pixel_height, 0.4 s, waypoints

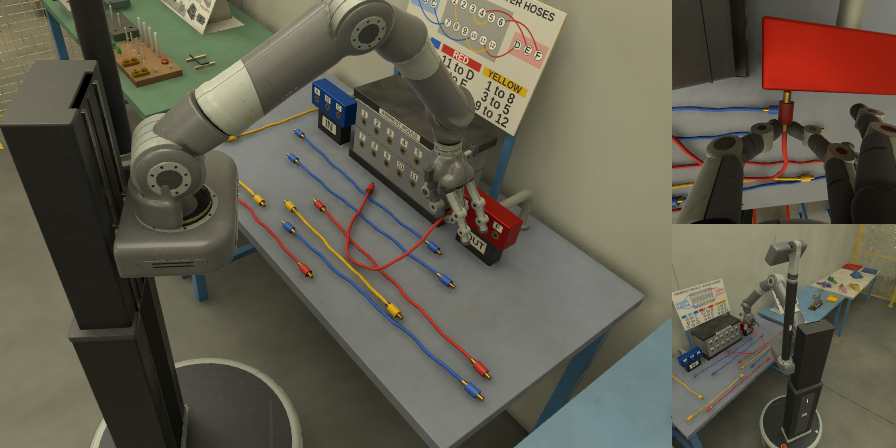R 308 904 1051, 12 99 -8, 60 -14 -79, 4, tips 0 -13 175, 30 95 176, 0 14 176, -30 95 176. Base. Camera 1026, 3 67 74, 100 -5 0

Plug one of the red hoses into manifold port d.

R446212122499501501496t500525487m500463478r500501500 B500500500
